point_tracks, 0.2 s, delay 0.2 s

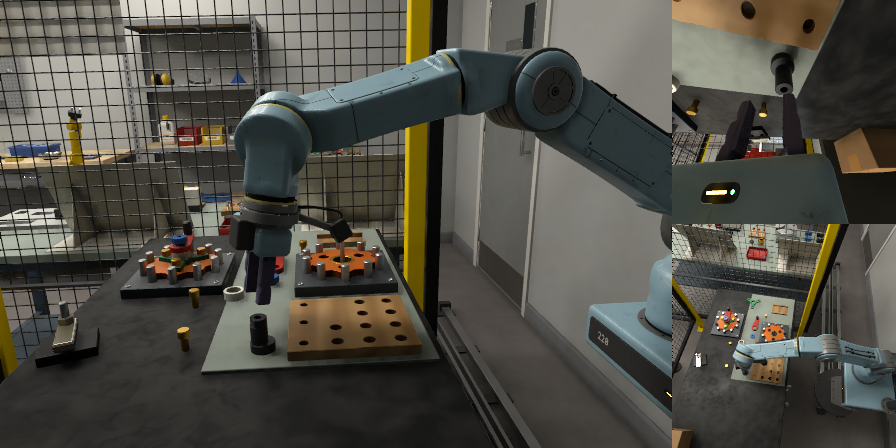R -92 85 601, -12 97 19, 48 23 -85, 34. Base. Camera 318, -3 -96 -27
0: (270.4, 196.2, 0.578)
1: (253.6, 284.5, 0.624)
2: (268.8, 299.7, 0.578)
base: (0.000, 0.000, 0.000)

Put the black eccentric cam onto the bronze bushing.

0: (265.3, 206.9, 0.566)
1: (248.4, 296.1, 0.612)
2: (263.5, 312.6, 0.566)
